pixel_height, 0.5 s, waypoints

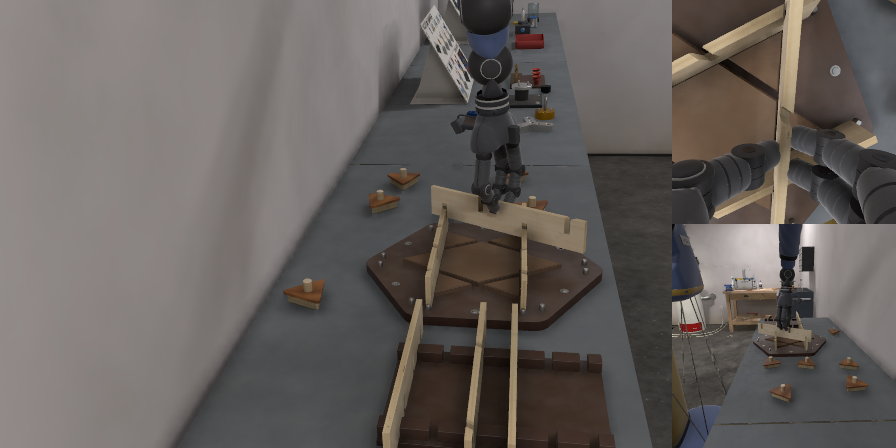R 266 556 1328, 7 100 4, 67 -8 74, 3, tips 0 -13 176, 15 12 178, -15 12 178. Camera 669, -3 40 92, 100 7 0

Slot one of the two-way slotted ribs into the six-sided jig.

R496208094500500500497t500524488i500482491m500479490
